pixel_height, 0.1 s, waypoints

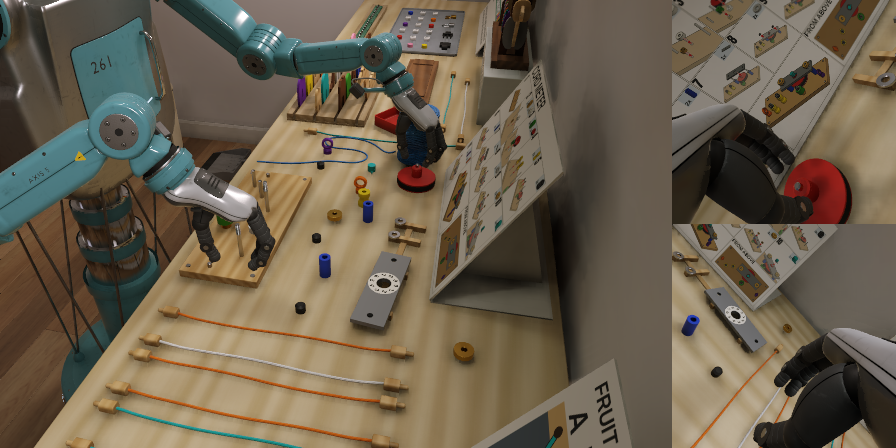R -143 482 590, -1 100 0, 99 1 -12, 41, tips 15 19 124, 21 75 125, 4 75 125. L 161 577 1023, 0 100 0, -81 0 58, 37, tips 15 -21 124, 21 -73 126, 4 -73 125. Base. Camera 643, -1 59 81, 100 1 0

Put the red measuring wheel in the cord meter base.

R234254161500499500499t500500500i500500500m500500500 L415164047500500500500t500500500i500501500m500500500 B500500500
